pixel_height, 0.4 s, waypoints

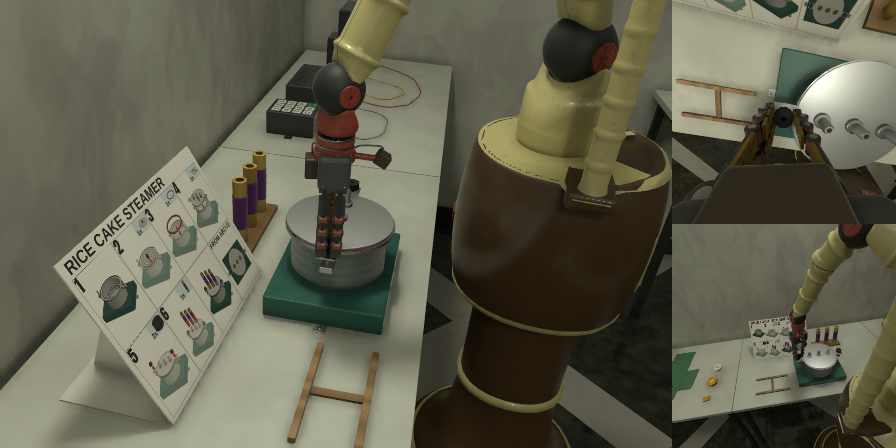R 21 586 919, -1 100 0, -3 0 100, 29. Base. Camera 760, 3 51 86, 100 -6 0

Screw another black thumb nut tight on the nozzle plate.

R328240175500588500496 B500500500
